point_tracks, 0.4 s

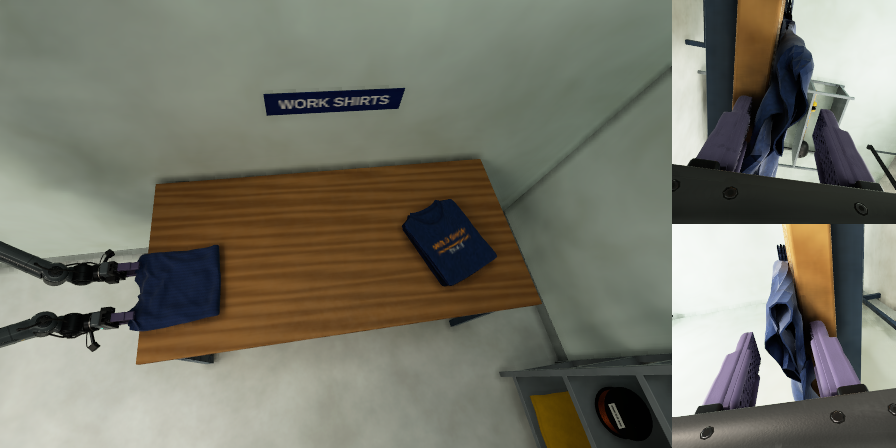R -744 343 1168, 99 -9 14, -8 44 89, 45. L -772 176 1249, 99 -10 14, 8 -44 -90, 54. Base. Camera 1271, 8 -44 -89
0: (98.1, 320.4, 1.152)
1: (129.1, 314.4, 1.139)
2: (137.6, 317.6, 1.197)
10: (106.2, 271.1, 1.232)
11: (134.6, 264.5, 1.215)
12: (143.6, 270.3, 1.282)
base: (0.000, 0.000, 0.000)

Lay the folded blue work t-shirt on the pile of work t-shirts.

0: (98.7, 320.6, 1.154)
1: (130.5, 315.0, 1.147)
2: (137.4, 317.5, 1.194)
10: (106.6, 271.5, 1.235)
11: (136.4, 265.6, 1.228)
12: (142.5, 269.7, 1.275)
